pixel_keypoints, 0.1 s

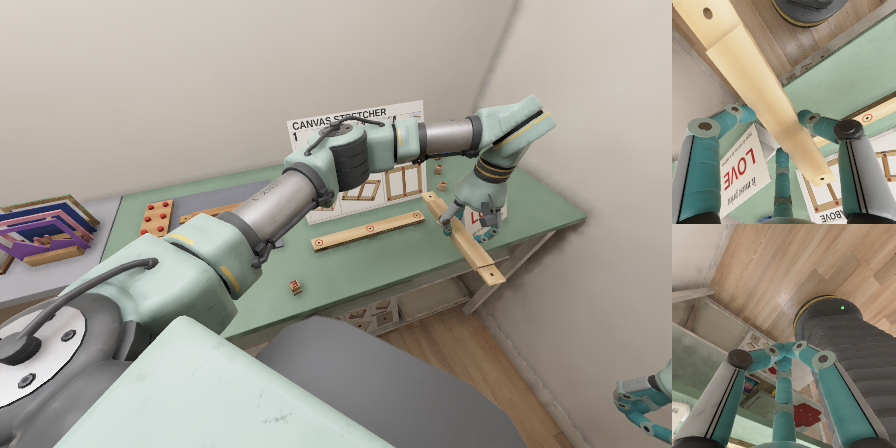R 449 280 369, 1 67 74, -88 35 -31, 0, tips 0 -5 146, 5 3 147, -5 3 147. L 281 9 559, 0 67 74, -97 19 -18, 56, tips 0 26 148, 35 -22 147, -34 -22 147. Base. Head 27 48. Camera 1422, 0 -67 -75

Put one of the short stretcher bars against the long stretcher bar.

R876759501806756520783795480t500528478i464479462m536479462 L644484607612538593633529591t500483493i495512498m505511498 B500500500
